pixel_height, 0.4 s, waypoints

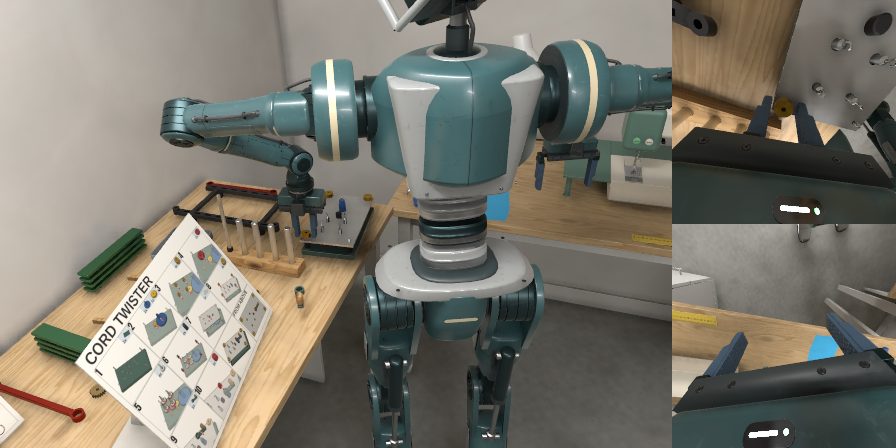R 508 703 1191, 0 100 0, -100 0 -3, 110. L -137 802 1189, 0 100 0, 98 0 -21, 33. Base. Camera 869, -4 55 83, 100 7 0

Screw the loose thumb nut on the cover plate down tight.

L305231067500448500500 B499500500
